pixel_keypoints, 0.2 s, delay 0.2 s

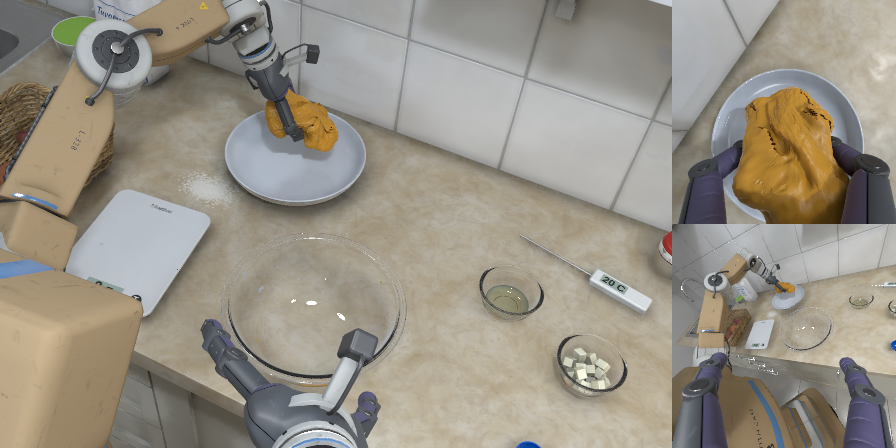R -36 121 648, -14 -22 97, 87 44 23, 126, tips 0 -74 146, 0 74 147. L -62 -168 1307, 35 60 72, 11 74 -67, 28, tips 0 25 131, 0 -19 132. Camera 946, 6 -67 -74

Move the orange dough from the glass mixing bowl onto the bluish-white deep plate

R472819500 L431310527462393529460373521t500497498i500504498
